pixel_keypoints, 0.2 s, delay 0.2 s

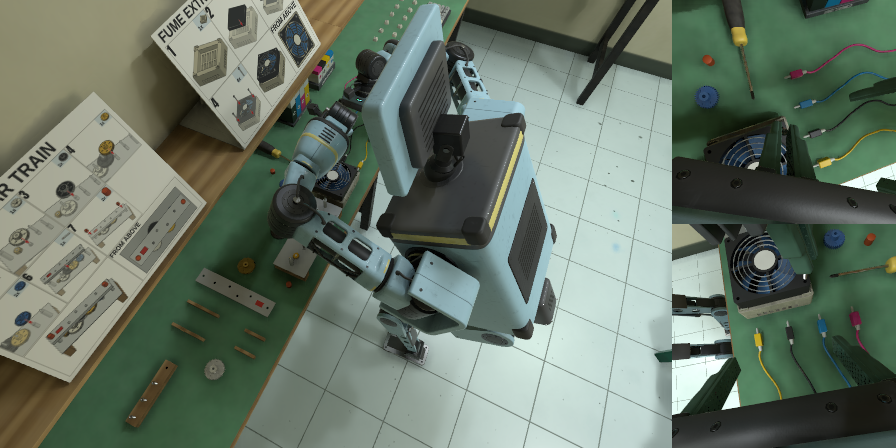R 55 -296 1288, -23 81 54, -90 -39 20, 110. L -33 -234 1242, -21 17 96, 83 -49 27, 8. Base. Camera 1892, 0 -48 -88

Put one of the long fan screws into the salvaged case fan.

R526305500 L496365505491385503486389505 B500500500
